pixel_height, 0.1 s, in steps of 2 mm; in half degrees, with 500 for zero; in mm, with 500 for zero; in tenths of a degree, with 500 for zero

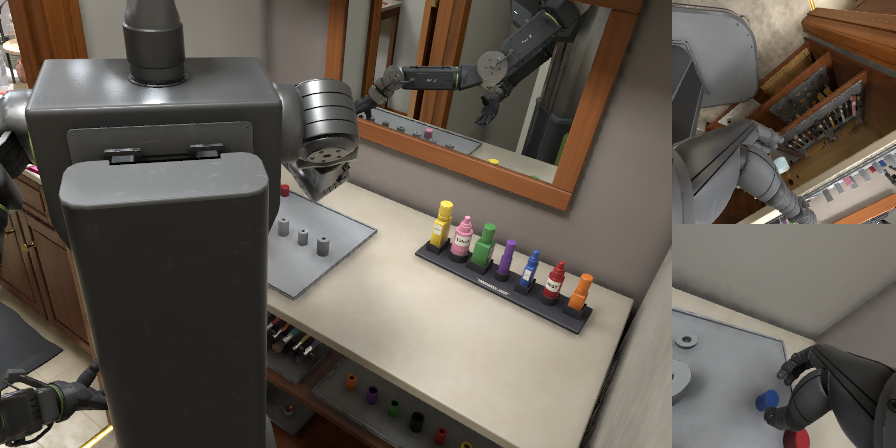R -143 749 1307, 1 100 0, -31 0 95, 36, tips 12 15 104, 20 63 105, 5 64 105, -8 34 56, -18 33 50. L -329 806 703, 52 -22 82, -22 -97 -12, 81, tips 13 10 103, 18 -89 104, 3 -90 105, -11 -90 102, -24 -88 86. Base. Camera 1621, 4 56 83, 100 -8 0

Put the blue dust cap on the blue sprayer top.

R261181433500500500499t500500500m500499500r500500499l500500500 L121362407500500500500i500500500 B500500500
